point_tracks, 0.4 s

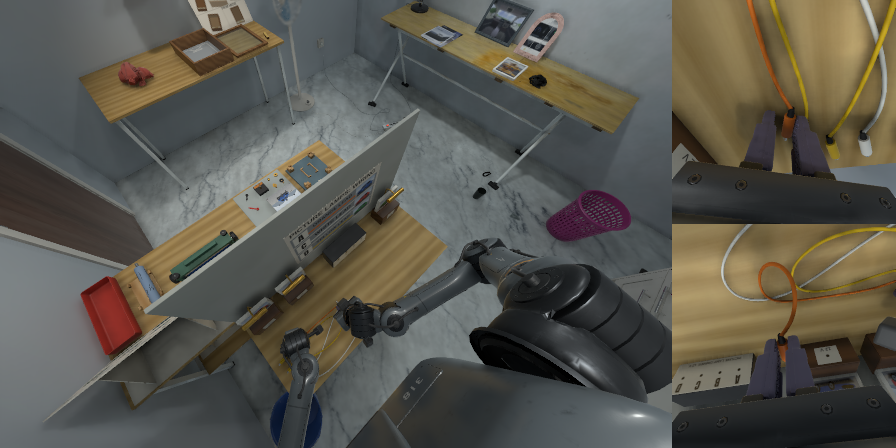R 22 295 793, -24 17 96, -73 61 -30, 11. L -158 457 845, -19 48 85, 33 85 -41, 22. Base. Camera 979, 0 -43 -90
0: (351.6, 313.5, 0.678)
1: (344.3, 303.2, 0.797)
2: (337.9, 309.5, 0.788)
10: (294.3, 343.2, 0.743)
11: (294.6, 350.0, 0.837)
12: (291.8, 338.1, 0.854)
base: (0.000, 0.000, 0.000)

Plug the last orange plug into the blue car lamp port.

0: (351.7, 313.4, 0.678)
1: (343.2, 304.2, 0.796)
2: (339.1, 308.3, 0.790)
10: (299.2, 340.1, 0.754)
11: (295.0, 348.6, 0.842)
12: (292.2, 336.7, 0.859)
